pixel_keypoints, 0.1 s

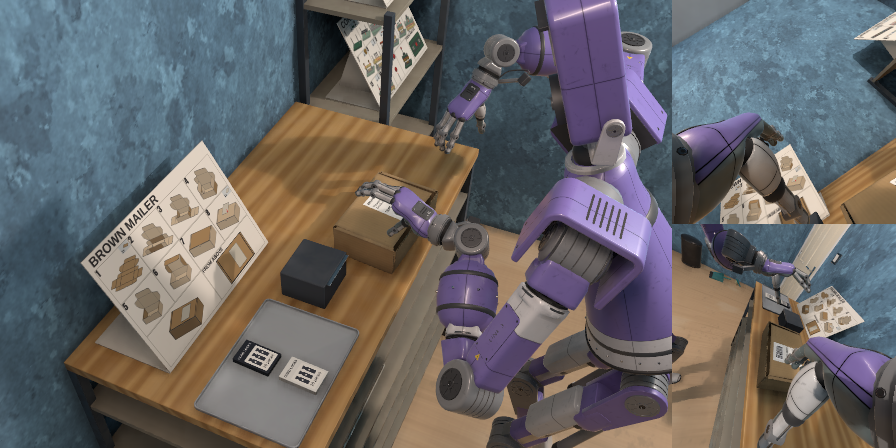R 308 -205 1756, 1 72 69, -79 43 -44, 96, tips 15 -13 123, 21 107 124, 4 107 125, -13 108 121. L 92 -31 1553, -69 12 71, 48 81 33, 96, tips 15 12 123, 21 -105 125, 4 -106 126, -12 -107 122. Base. Camera 2067, 0 -73 -68

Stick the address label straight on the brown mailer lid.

R634293488645345489610370488t500500500i500500500m500500500r500500500 L586450486555496487529427486t500500500i500499500m500501500r500500500 B500500500
